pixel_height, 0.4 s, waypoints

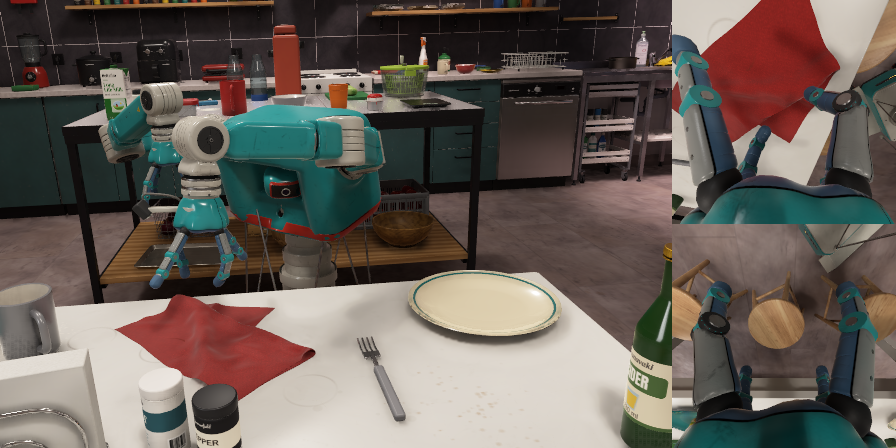R -376 324 1242, 0 100 0, 78 0 -62, 126, tips 0 -73 123, 72 0 123, 0 72 123, -72 0 123. L -222 349 836, -6 99 -12, -85 1 52, 55, tips 0 37 123, 94 0 110, 0 -32 123, -96 0 108. Camera 426, -1 31 95, 100 3 0

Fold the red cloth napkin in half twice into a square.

R172194103500500499500 L197265087504468502479t500490499i501500499m500507498r501500500
